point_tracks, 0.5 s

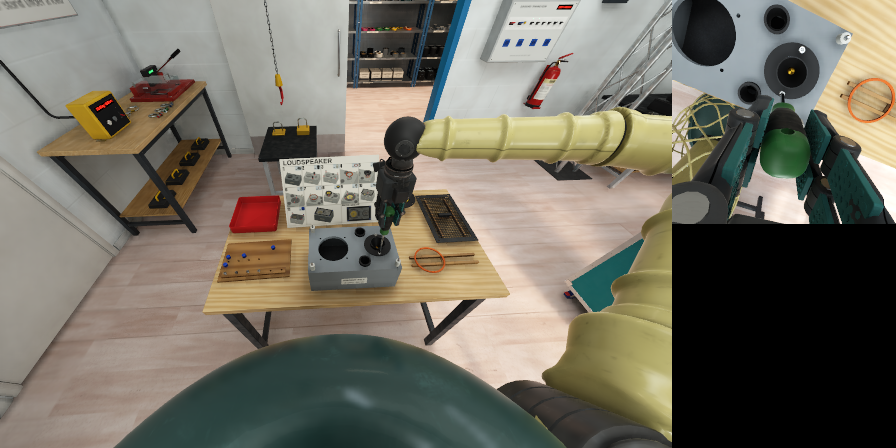R 147 -22 638, 1 67 74, 98 -14 11, 31. Base. Head -5 48. Camera 776, 0 -67 -74
0: (394.4, 181.3, 0.549)
1: (378.0, 216.6, 0.635)
2: (395.1, 214.2, 0.641)
base: (0.000, 0.000, 0.000)
head: (-0.087, 0.838)

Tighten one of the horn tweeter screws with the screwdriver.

0: (395.6, 182.6, 0.549)
1: (384.7, 214.6, 0.644)
2: (390.2, 218.4, 0.633)
head: (-0.086, 0.838)
